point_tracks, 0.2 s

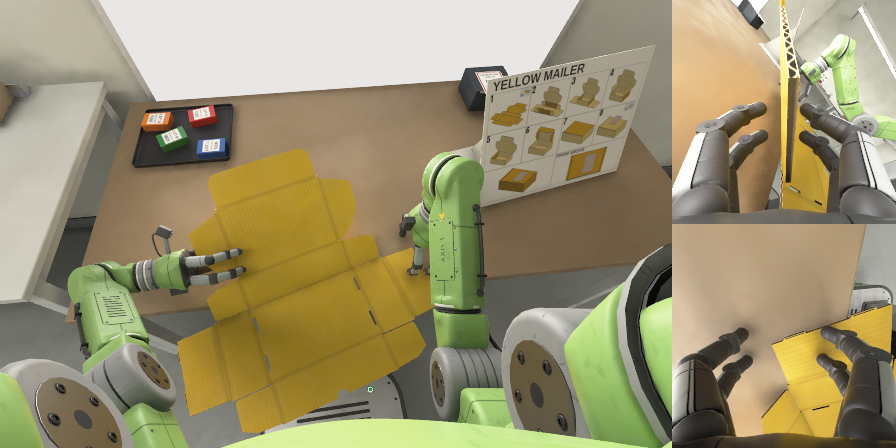R 180 61 750, -5 53 85, 7 85 -53, 80, tips 18 -47 147, 18 49 146, -18 48 146, -18 -48 146. L -204 70 671, 96 -17 24, 26 15 -95, 36, tips 19 25 147, 18 -27 147, -18 -27 147, -18 27 147. Base. Camera 1435, 0 -50 -87
0: (428.7, 221.6, 0.648)
1: (409.4, 230.9, 0.776)
2: (418.1, 269.6, 0.723)
3: (0.018, -0.047, 0.147)
4: (0.018, 0.049, 0.146)
5: (-0.018, 0.048, 0.146)
6: (-0.018, -0.048, 0.146)
10: (173.0, 269.3, 0.643)
11: (235.4, 260.7, 0.645)
12: (236.1, 253.9, 0.698)
13: (0.019, 0.025, 0.147)
14: (0.018, -0.027, 0.147)
15: (-0.018, -0.027, 0.147)
16: (-0.018, 0.027, 0.147)
base: (0.000, 0.000, 0.000)

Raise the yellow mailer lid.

0: (429.1, 225.8, 0.658)
1: (409.1, 235.4, 0.782)
2: (416.6, 268.5, 0.740)
3: (0.019, -0.048, 0.146)
4: (0.018, 0.013, 0.144)
10: (173.6, 268.7, 0.644)
11: (235.9, 259.5, 0.651)
12: (236.4, 254.0, 0.695)
13: (0.019, 0.019, 0.147)
14: (0.018, -0.022, 0.147)
15: (-0.018, -0.022, 0.147)
16: (-0.018, 0.022, 0.147)
